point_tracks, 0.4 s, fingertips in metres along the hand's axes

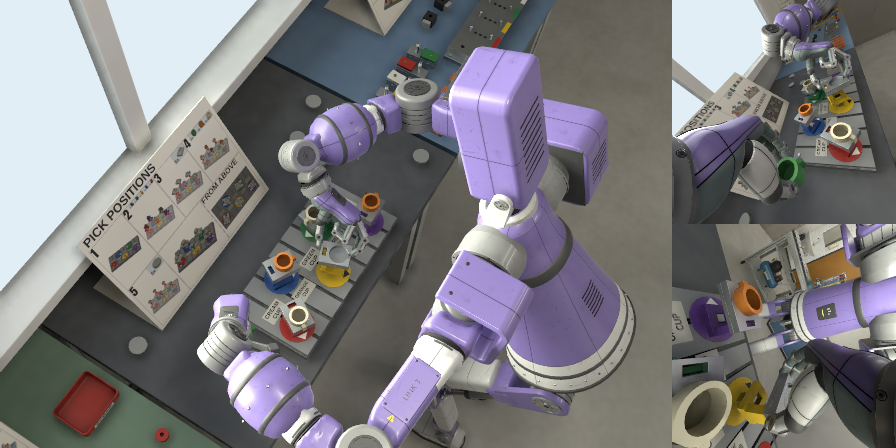R 4 47 1669, -13 88 45, 98 18 -7, 60, tips 16 9 124, 24 84 126, 7 84 125, -10 43 56. L -185 203 1514, -3 46 89, 8 89 -46, 31, tips 15 -22 124, 23 -68 125, 6 -68 125, -11 -43 55. Base. Camera 1623, 2 -46 -89
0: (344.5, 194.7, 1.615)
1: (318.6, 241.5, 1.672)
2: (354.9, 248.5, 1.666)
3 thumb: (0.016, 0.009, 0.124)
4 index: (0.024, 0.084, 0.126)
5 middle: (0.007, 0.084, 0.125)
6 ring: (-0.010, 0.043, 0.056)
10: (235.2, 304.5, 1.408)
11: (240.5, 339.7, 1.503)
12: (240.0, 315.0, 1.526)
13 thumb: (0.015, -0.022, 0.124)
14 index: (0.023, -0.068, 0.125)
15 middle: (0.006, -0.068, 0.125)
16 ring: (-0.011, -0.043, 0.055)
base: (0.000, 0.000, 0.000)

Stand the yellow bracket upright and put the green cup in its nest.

0: (344.4, 195.2, 1.618)
1: (321.7, 242.6, 1.674)
2: (351.5, 248.2, 1.669)
3 thumb: (0.017, 0.045, 0.116)
4 index: (0.023, 0.065, 0.123)
5 middle: (0.006, 0.065, 0.121)
10: (235.2, 304.6, 1.408)
11: (240.5, 336.0, 1.506)
12: (240.1, 318.7, 1.522)
13 thumb: (0.018, -0.055, 0.113)
14 index: (0.021, -0.049, 0.119)
15 middle: (0.006, -0.053, 0.119)
